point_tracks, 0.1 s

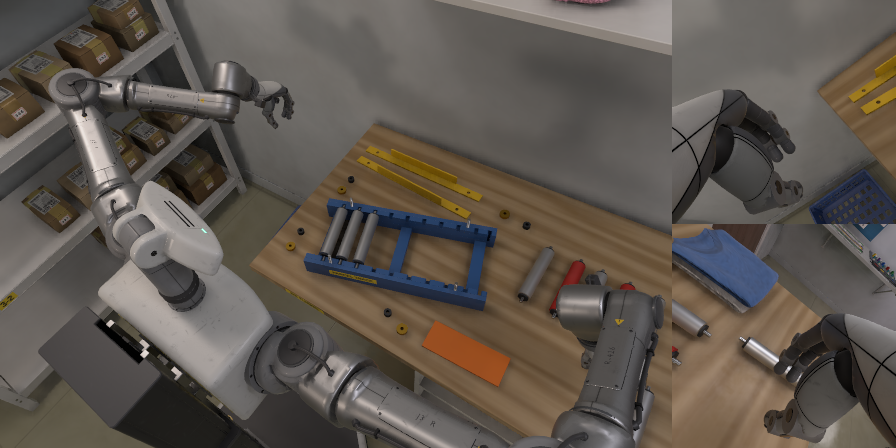R 522 287 911, 6 55 83, 84 43 -34, 41, tips 14 22 134, 26 79 136, 7 80 136, -11 44 71. L -158 -300 1335, 12 58 81, -60 69 -41, 30, tips 15 -27 134, 26 -74 135, 7 -74 135, -11 -43 71. Base. Camera 1103, -12 -58 -80
0: (631.4, 350.0, 0.811)
1: (586.4, 361.8, 0.921)
2: (618.7, 378.6, 0.901)
3: (0.014, 0.022, 0.134)
4: (0.026, 0.079, 0.136)
5: (0.007, 0.080, 0.136)
6: (-0.011, 0.044, 0.071)
10: (270.1, 83.6, 1.238)
11: (274.1, 123.3, 1.325)
12: (285.4, 112.7, 1.345)
13: (0.015, -0.027, 0.134)
14: (0.026, -0.074, 0.135)
15: (0.007, -0.074, 0.135)
16: (-0.011, -0.043, 0.071)
base: (0.000, 0.000, 0.000)

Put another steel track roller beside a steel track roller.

0: (606.2, 332.5, 0.834)
1: (562.0, 344.8, 0.944)
2: (592.4, 360.6, 0.927)
5: (0.007, 0.080, 0.135)
6: (-0.011, 0.043, 0.071)
10: (270.0, 83.5, 1.238)
11: (274.0, 123.4, 1.324)
12: (285.5, 112.7, 1.345)
16: (-0.011, -0.044, 0.071)
